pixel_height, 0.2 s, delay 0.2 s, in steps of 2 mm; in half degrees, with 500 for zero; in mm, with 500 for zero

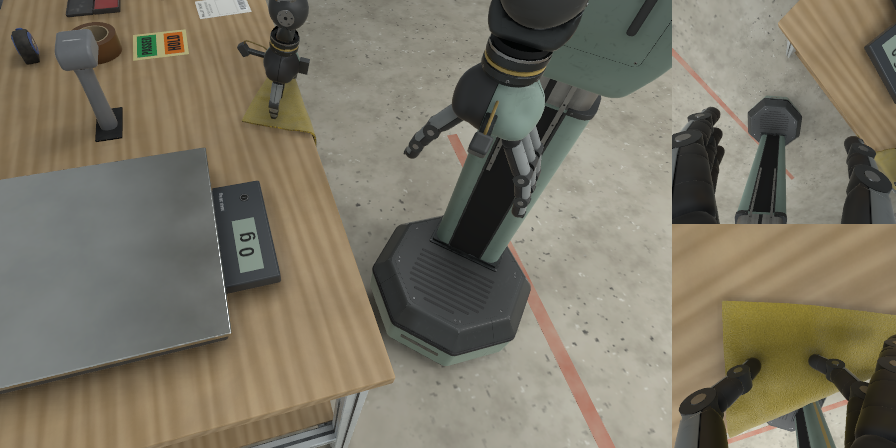R -113 667 822, -17 99 3, 11 -1 99, 50, tips 0 -34 145, 23 101 131, 0 34 146, -23 101 131. L 182 399 372, 0 100 0, -87 0 49, 126, tips 0 76 145, 23 -74 147, 0 -74 147, -23 -74 147. Camera 1566, 3 81 58, 100 -4 0

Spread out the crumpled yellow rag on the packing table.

R259106448500493503502t500499501i500502499m500502500r500503497 L467169583500500500500
